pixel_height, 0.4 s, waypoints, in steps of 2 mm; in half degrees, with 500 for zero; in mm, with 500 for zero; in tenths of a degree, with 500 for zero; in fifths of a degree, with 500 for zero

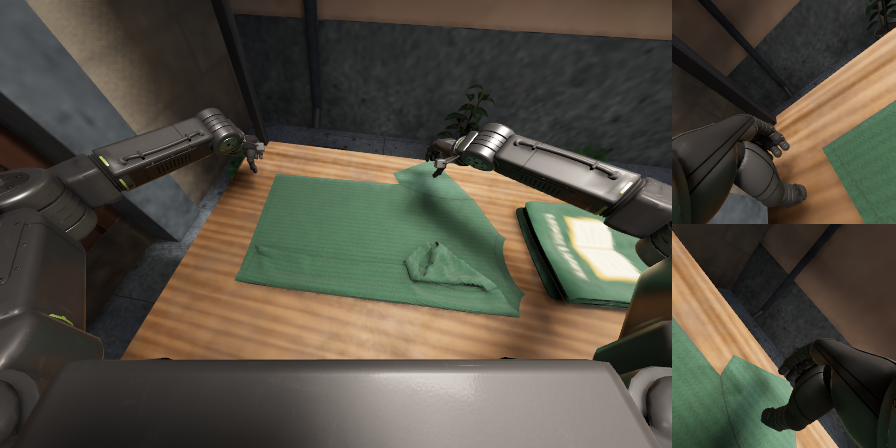R 275 439 493, -1 98 17, -11 -17 98, 44, tips 12 11 105, 18 67 105, 4 67 105, -10 68 102, -23 69 92. L -237 456 526, 0 100 4, 0 4 -100, 44, tips 12 -11 105, 18 -68 105, 3 -68 105, -10 -68 102, -24 -70 92. Base. Head 0 56. Camera 1363, 0 83 56, 100 0 0

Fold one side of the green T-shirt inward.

R448223450483479497499t500500500i500500500r500500500l500500500 L256162454t500500500i500500500r500500500l500500500 B500500500
